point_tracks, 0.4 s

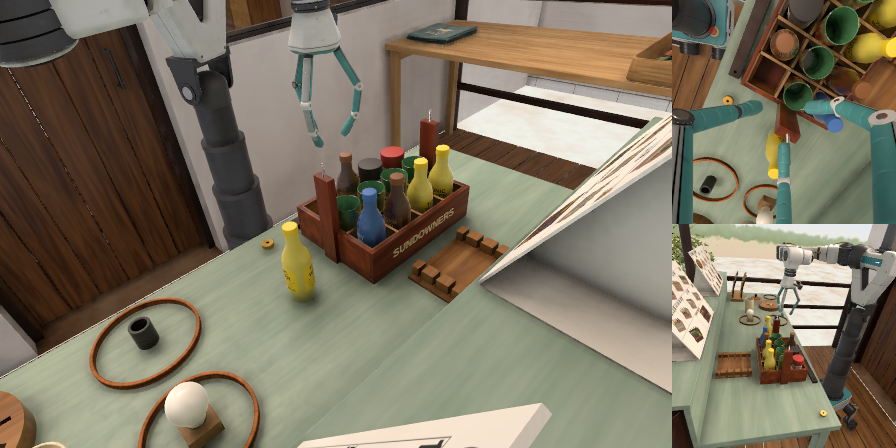R -18 -167 730, 10 80 59, 65 40 -64, 54, tips 0 -34 200, 28 17 199, -30 17 199. Base. Camera 566, -9 -79 -60
0: (316.9, 64.2, 0.658)
1: (312.6, 127.1, 0.753)
2: (338.4, 137.2, 0.706)
3: (0.000, -0.034, 0.200)
4: (0.028, 0.017, 0.199)
5: (-0.030, 0.017, 0.199)
base: (0.000, 0.000, 0.000)

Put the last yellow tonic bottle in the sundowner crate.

0: (286.8, 87.2, 0.588)
1: (285.8, 153.0, 0.683)
2: (312.6, 166.6, 0.636)
4: (0.028, 0.016, 0.199)
5: (-0.029, 0.017, 0.199)
